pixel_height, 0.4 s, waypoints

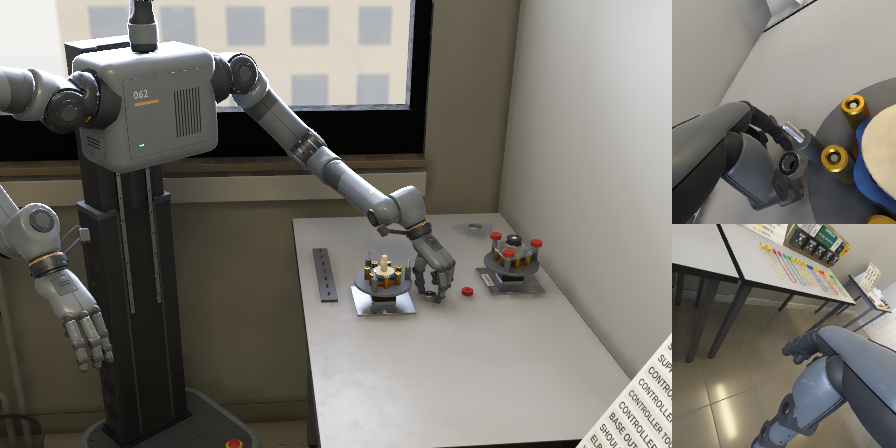R -430 725 1122, 0 100 0, 71 0 -71, 96, tips 17 -13 122, 29 106 123, 6 107 125, -18 107 121. L 240 864 1579, 0 100 0, -73 0 69, 24, tips 17 -19 124, 26 -74 125, 6 -44 75, -13 -40 67. Base. Camera 883, 1 40 92, 100 -1 0

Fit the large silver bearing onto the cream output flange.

R084343157t500500500i500500500 L431291018500500499492t500495500i500505500m500500500r500500500 B500500500
